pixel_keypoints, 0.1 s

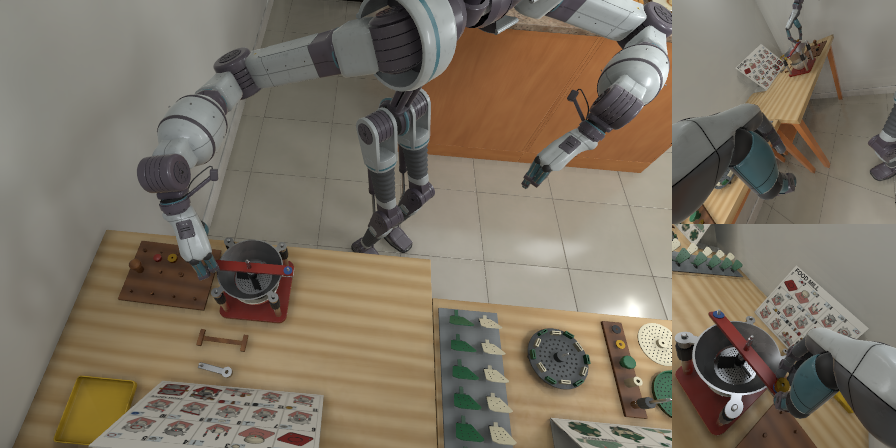R -324 91 1003, -3 49 87, 30 84 -46, 20, tips 21 36 153, 34 78 155, 9 77 154. L 559 -129 1117, -6 49 87, 78 -52 35, 23, tips 21 -28 153, 22 -88 154, 9 -54 93. Base. Camera 1113, 3 -50 -87

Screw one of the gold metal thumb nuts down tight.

R360519501374546497371558504t502515496i499496498m499496498 L719389500701424502690437499t500500500i500500500m500500500 B500500500
